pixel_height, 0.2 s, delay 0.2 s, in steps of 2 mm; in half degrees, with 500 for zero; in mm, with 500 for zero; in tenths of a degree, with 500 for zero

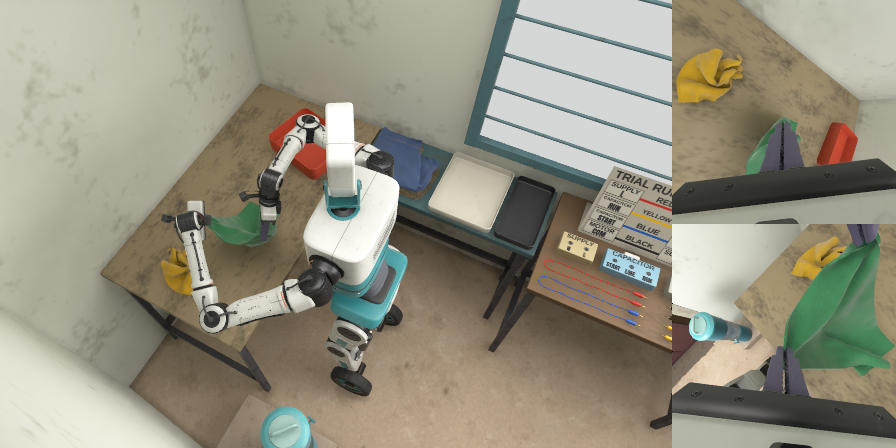R -322 1542 893, -23 94 -26, -18 22 96, 5. L -528 1508 950, -9 82 57, 0 -57 82, 3. Base. Camera 2596, -4 85 52, 100 4 0

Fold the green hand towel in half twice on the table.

R261228563482522504499 L201208571505518510497 B500500500
